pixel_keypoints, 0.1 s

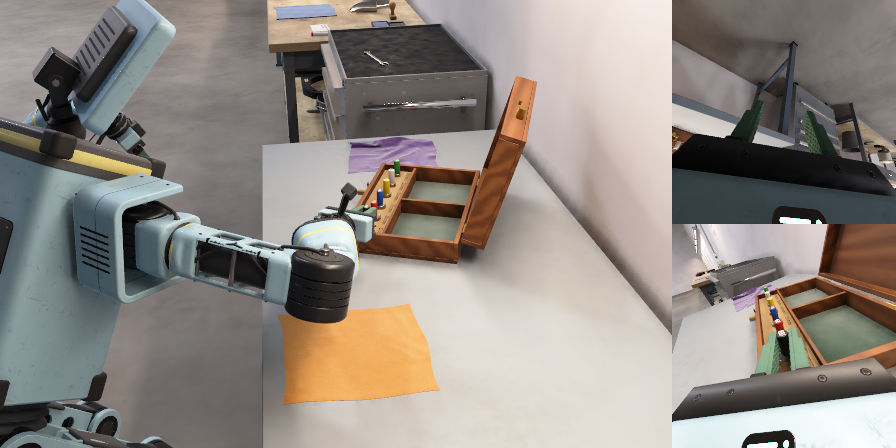R 66 -26 1575, 45 -27 85, 89 18 -42, 14. L -476 -154 1877, 46 63 63, -52 -39 76, 56. Base. Camera 794, -4 -88 -47

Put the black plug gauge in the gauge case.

R505506502525482500534485503 L285360500
